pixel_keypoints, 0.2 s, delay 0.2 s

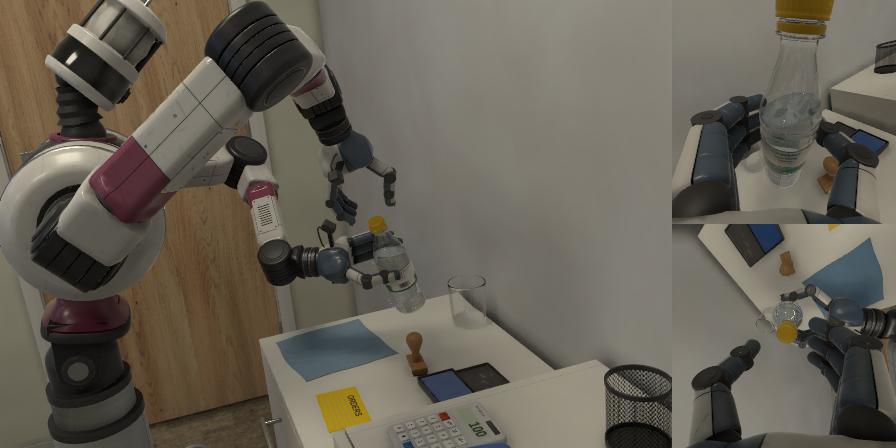R 59 -35 1240, 39 77 50, -91 27 30, 55, tips 0 -37 145, 23 36 147, 0 36 146, -23 36 147. L 111 70 1325, 97 -3 -24, -17 63 -76, 51, tips 0 40 145, 23 -28 145, 0 -29 146, -23 -30 147. Camera 668, -12 -95 -29

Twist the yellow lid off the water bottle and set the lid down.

R511385497545476484522460514t500500500i500500500m500500500r500500500 L496555500555568504557538496t500470493i500516495m500516496r500517496
